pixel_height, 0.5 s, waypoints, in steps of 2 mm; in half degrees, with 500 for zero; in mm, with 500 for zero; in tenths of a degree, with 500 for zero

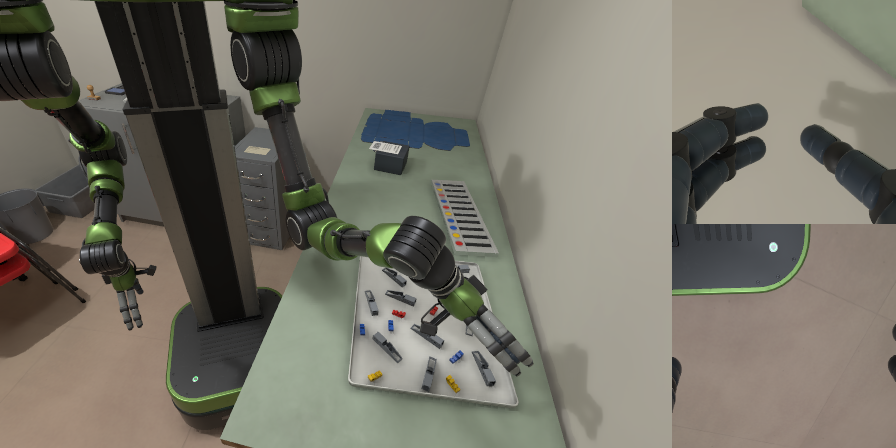R -552 824 639, 7 99 -13, 36 -15 -92, 126, tips 0 -75 146, 12 74 147, -12 74 147. L 295 484 292, 64 40 -66, 29 67 68, 20, tips 0 19 145, 12 -18 146, -12 -18 146. Base. Camera 1476, 2 62 79, 100 -3 0

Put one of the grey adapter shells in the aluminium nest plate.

R136305326499500499500t500500500i500500500m500500500 L468383474563590488501t500500500i500500500m500500500 B500500499
